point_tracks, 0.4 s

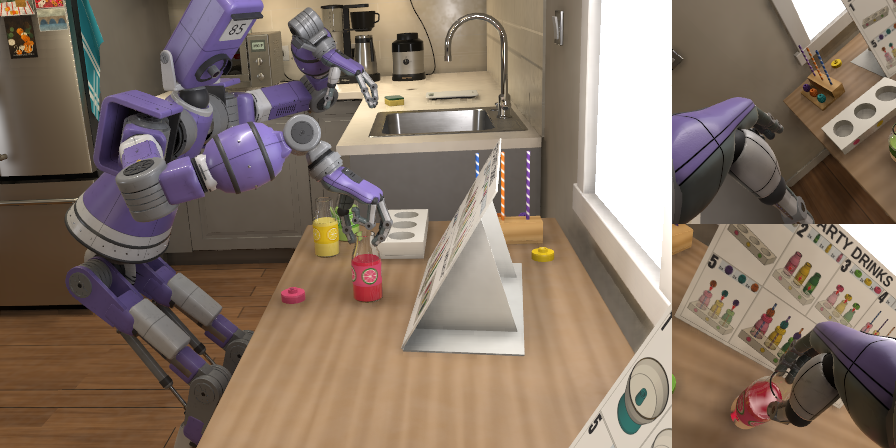R 53 24 1412, 6 96 28, 96 2 -29, 31, tips 15 23 124, 24 70 125, 6 69 125, -10 40 60. L 33 -301 1907, 6 96 28, -96 -2 29, 96, tips 15 12 123, 21 -106 124, 4 -106 125, -13 -107 122. Base. Camera 548, -6 -96 -28
0: (360.2, 173.0, 1.378)
1: (350.3, 235.7, 1.419)
2: (377.1, 236.4, 1.404)
3: (0.015, 0.023, 0.124)
4: (0.024, 0.070, 0.125)
5: (0.006, 0.069, 0.125)
6: (-0.010, 0.040, 0.060)
10: (345.3, 54.0, 1.873)
11: (326.1, 103.4, 1.923)
12: (370.7, 102.2, 1.890)
13: (0.015, 0.012, 0.123)
14: (0.021, -0.106, 0.124)
15: (0.004, -0.106, 0.125)
16: (-0.013, -0.107, 0.122)
base: (0.000, 0.000, 0.000)

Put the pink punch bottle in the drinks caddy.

0: (359.1, 158.0, 1.372)
1: (353.2, 221.5, 1.411)
2: (372.3, 221.8, 1.401)
3: (0.018, 0.048, 0.117)
4: (0.022, 0.057, 0.122)
5: (0.006, 0.058, 0.121)
6: (-0.010, 0.042, 0.056)
10: (345.2, 54.0, 1.873)
11: (326.1, 103.4, 1.923)
12: (370.6, 102.2, 1.890)
